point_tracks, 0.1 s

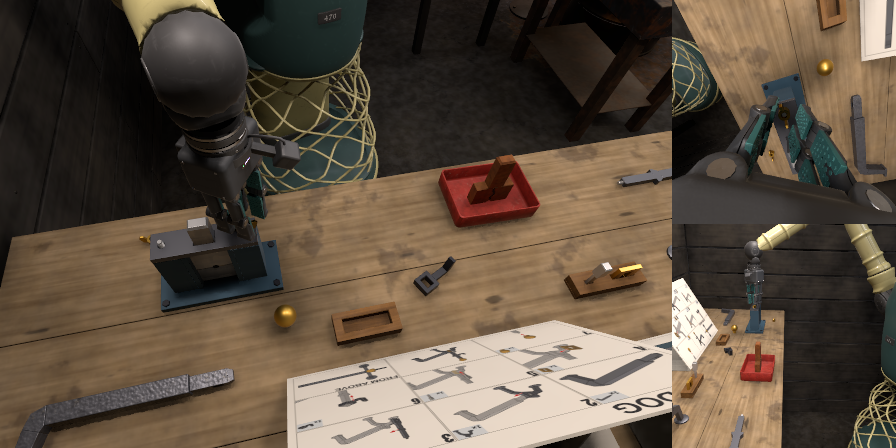R -126 -13 561, -2 54 84, -36 78 -51, 26. Base. Camera 629, 1 -54 -84
0: (221.8, 151.9, 0.460)
1: (248.4, 200.4, 0.572)
2: (232.1, 226.9, 0.549)
base: (0.000, 0.000, 0.000)

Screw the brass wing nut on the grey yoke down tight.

0: (225.4, 162.0, 0.475)
1: (242.5, 206.7, 0.588)
2: (243.3, 234.5, 0.563)
